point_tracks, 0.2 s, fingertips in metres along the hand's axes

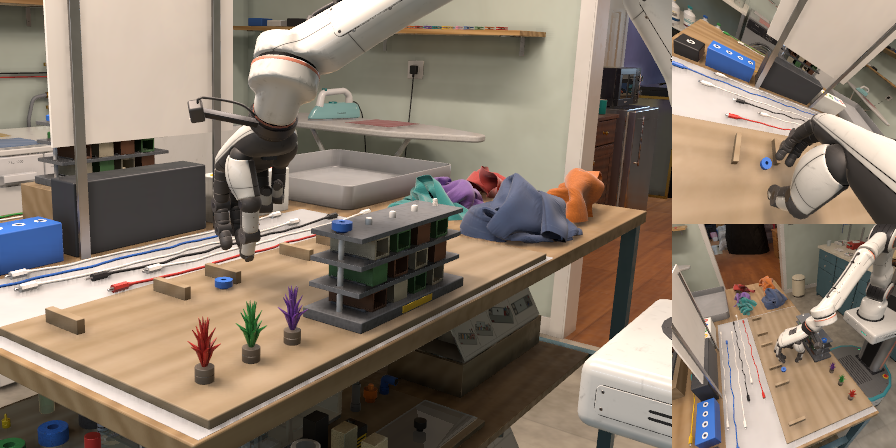R -141 26 1141, -3 97 23, -39 -22 89, 44, tips 21 34 177, 34 99 178, 9 99 178, -14 57 94, -31 55 85. Base. Camera 1233, 3 -97 -23
0: (239.5, 159.7, 1.113)
1: (245.8, 245.8, 1.112)
2: (233.6, 235.3, 1.169)
3 thumb: (0.021, 0.034, 0.177)
4 index: (0.034, 0.099, 0.178)
5 middle: (0.009, 0.099, 0.178)
6 ring: (-0.014, 0.057, 0.094)
7 little: (-0.031, 0.055, 0.085)
base: (0.000, 0.000, 0.000)

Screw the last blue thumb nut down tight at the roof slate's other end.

0: (234.8, 163.2, 1.122)
1: (243.9, 248.4, 1.124)
2: (225.3, 238.2, 1.176)
3 thumb: (0.022, 0.034, 0.177)
5 middle: (0.009, 0.100, 0.178)
7 little: (-0.030, 0.056, 0.085)
